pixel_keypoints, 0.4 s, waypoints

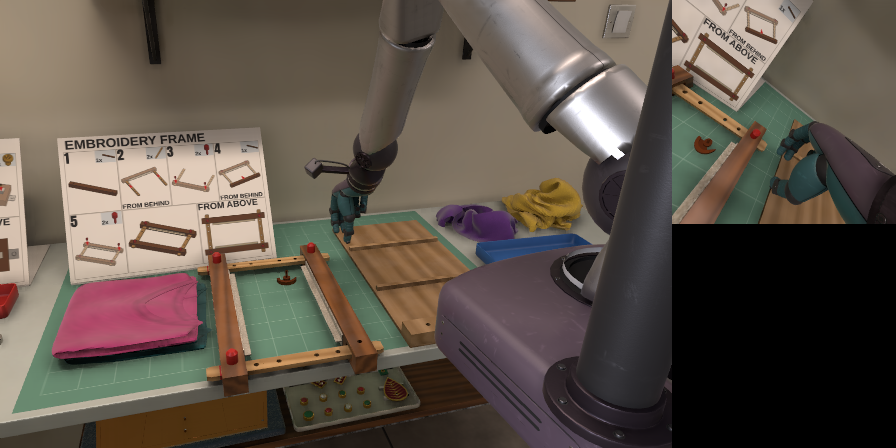R 16 16 1053, -3 91 41, -27 -40 87, 32, tips 15 24 125, 24 71 125, 7 70 125, -10 41 66, -22 39 59. Base. Camera 538, 2 -92 -40

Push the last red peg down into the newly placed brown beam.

R588452419586549423576532421t500499499i500500500m500500500r500500500l501500499 B500500500
